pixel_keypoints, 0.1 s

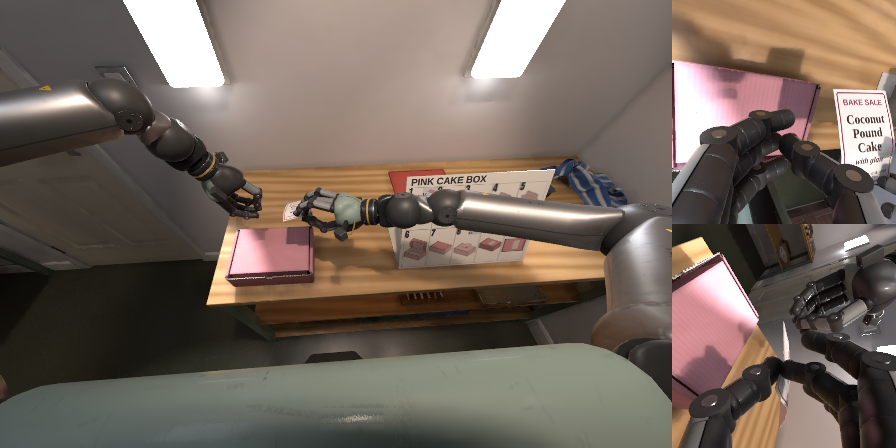R -73 -22 559, -93 3 37, -25 -78 -57, 0, tips 0 -10 145, 23 23 146, 0 4 141, -23 23 146. L -214 -45 594, 38 46 80, 90 -37 -22, 0, tips 0 4 144, 23 -1 145, 0 -9 147, -23 -3 145. Base. Head -4 54. Camera 1502, 0 -59 -81

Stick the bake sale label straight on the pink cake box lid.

R498503510456507512454497513t500505498i500499500m500495498r500499500 L379437526418475521410480523t500494497i500499500m500507497r500500500 B500500500
